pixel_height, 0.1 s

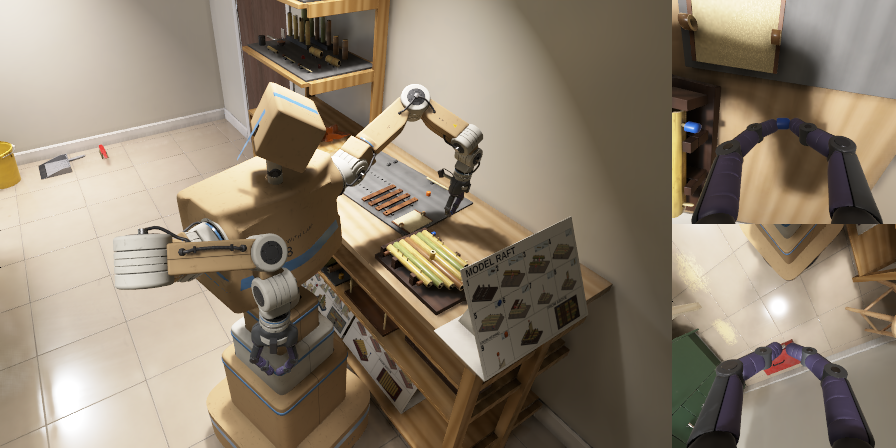R -125 838 593, -7 100 -3, 100 7 3, 3, tips 0 -10 146, 0 10 146. L 413 934 1313, -6 100 5, 66 0 75, 11, tips 0 14 145, 0 -14 146. Base. Camera 1010, 0 60 80, 100 -1 0

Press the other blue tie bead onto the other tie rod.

R274369172500500500499t500500500i500500500 L459216067499492499489t500490496i500515494 B500500500
